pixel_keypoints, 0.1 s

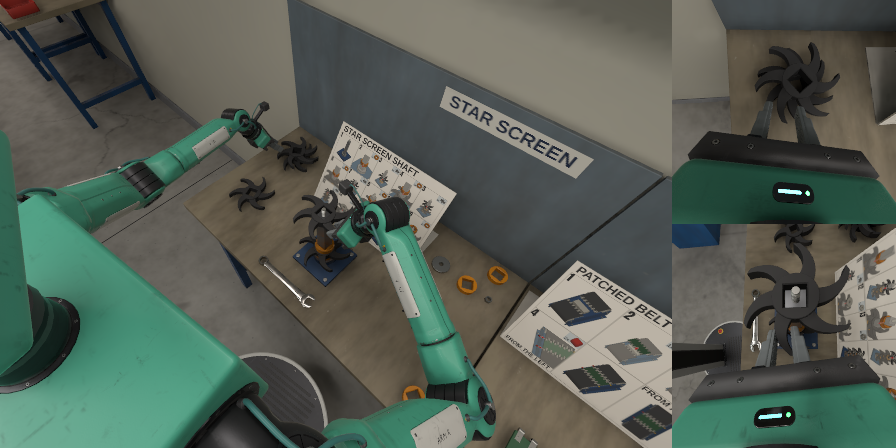R -2 16 840, -50 15 85, 57 -68 45, 20. L -221 -295 1231, 49 19 85, 55 70 -46, 34. Base. Camera 956, 2 -55 -83

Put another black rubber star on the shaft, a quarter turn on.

R525500508496514512501506501 L419361500 B500500500
